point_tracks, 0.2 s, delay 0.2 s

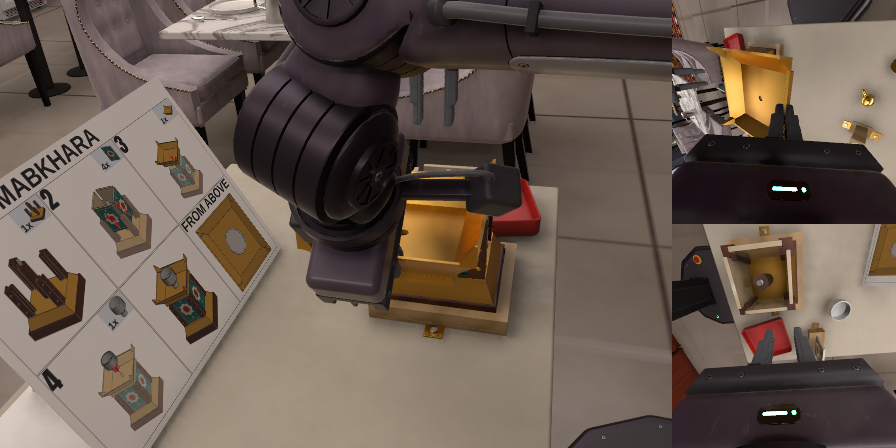R 123 -139 812, 7 84 53, -95 -10 28, 28. L 41 29 515, 24 34 91, -18 94 -30, 2. Camera 1296, -8 -85 -53
0: (433.6, 16.7, 0.748)
1: (451.6, 114.0, 0.805)
2: (413.9, 112.1, 0.819)
10: (353.9, 203.9, 0.406)
11: (384.2, 272.1, 0.512)
12: (388.6, 246.0, 0.519)

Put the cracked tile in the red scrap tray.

0: (465.6, 27.7, 0.710)
1: (480.0, 129.1, 0.767)
2: (444.1, 127.2, 0.779)
10: (354.1, 204.2, 0.405)
11: (384.6, 270.6, 0.512)
12: (388.6, 246.5, 0.518)
